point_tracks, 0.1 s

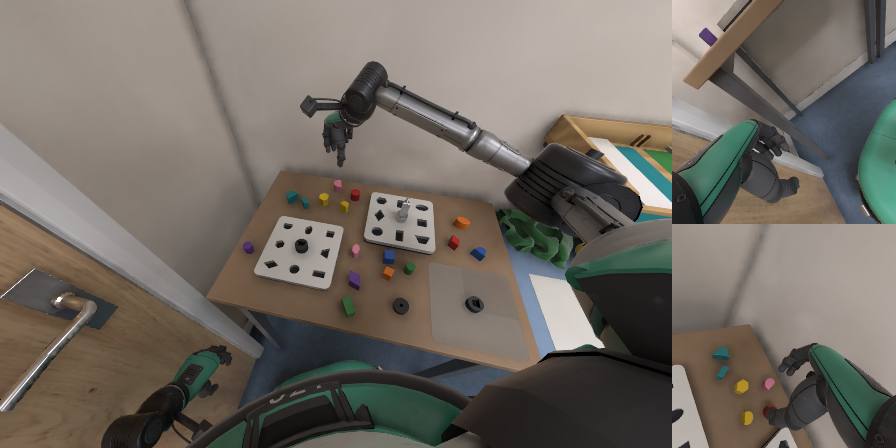R -2 -187 600, -2 63 78, -36 -73 58, 55, tips 15 11 124, 24 79 126, 6 82 125, -10 40 66, -21 39 60. L -303 392 585, -3 63 78, -21 76 -62, 40, tips 15 -19 125, 21 -74 125, 4 -74 125, -12 -75 122, -27 -77 109. Base. Camera 1352, 2 -63 -78
0: (335.3, 106.7, 0.507)
1: (339.4, 161.0, 0.578)
2: (329.5, 145.6, 0.622)
3: (0.015, 0.011, 0.124)
4: (0.024, 0.079, 0.126)
5: (0.006, 0.082, 0.125)
6: (-0.010, 0.040, 0.066)
7: (-0.021, 0.039, 0.060)
10: (198.8, 367.0, 0.492)
11: (212.9, 387.0, 0.567)
12: (225.0, 360.0, 0.604)
13: (0.015, -0.019, 0.125)
14: (0.021, -0.074, 0.125)
15: (0.004, -0.074, 0.125)
16: (-0.012, -0.075, 0.122)
17: (-0.027, -0.077, 0.109)
base: (0.000, 0.000, 0.000)

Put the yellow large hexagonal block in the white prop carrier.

0: (325.9, 126.9, 0.551)
1: (330.7, 174.1, 0.625)
2: (322.3, 160.1, 0.664)
3: (0.015, 0.015, 0.124)
4: (0.024, 0.077, 0.126)
5: (0.006, 0.078, 0.125)
10: (198.8, 367.0, 0.492)
11: (212.9, 387.0, 0.567)
12: (225.1, 360.0, 0.604)
13: (0.015, -0.019, 0.124)
14: (0.021, -0.075, 0.125)
15: (0.004, -0.075, 0.125)
